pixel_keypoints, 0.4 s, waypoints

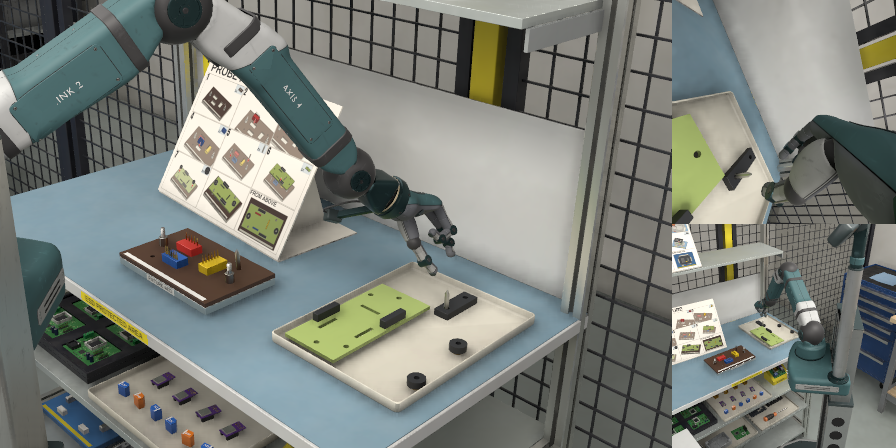R 167 52 1428, 44 86 25, 59 -49 64, 25, tips 15 16 125, 15 70 126, 6 44 74. Base. Camera 1608, 1 -91 -42

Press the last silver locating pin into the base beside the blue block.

R591445492599555503615541495t500508499i500492499m500500497 B500500500
